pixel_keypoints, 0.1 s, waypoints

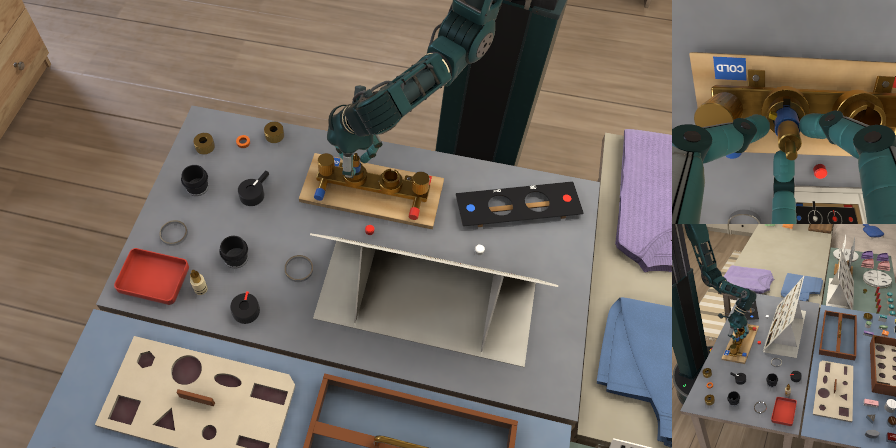R 37 -134 1521, 6 46 88, 74 57 -35, 29, tips 0 -23 152, 20 12 152, -19 11 153. Base. Camera 1321, -3 -52 -85

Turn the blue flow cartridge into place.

R515352502506394501527413500t500500500i500499500m501500499 B500500500
